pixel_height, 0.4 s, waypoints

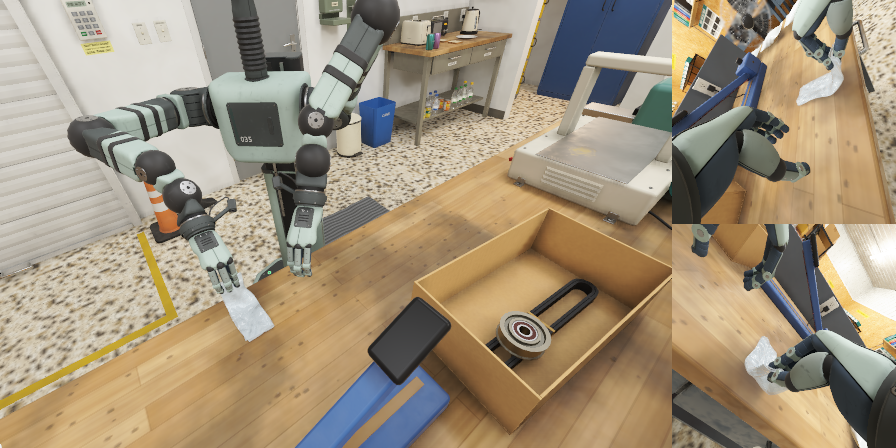R -230 467 406, 14 97 -20, 56 -24 -79, 0, tips 12 30 105, 20 39 105, 4 40 106, -11 39 102. L -89 447 449, 1 100 -1, 22 0 98, 50, tips 13 -8 105, 17 -70 105, 4 -71 105, -10 -71 102. Camera 522, -3 62 78, 100 5 0

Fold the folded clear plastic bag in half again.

R239296052517500511500t503517494i497492497m500494497r500500500 L302259075500500500499t500500500i500499500m500500500r500500500
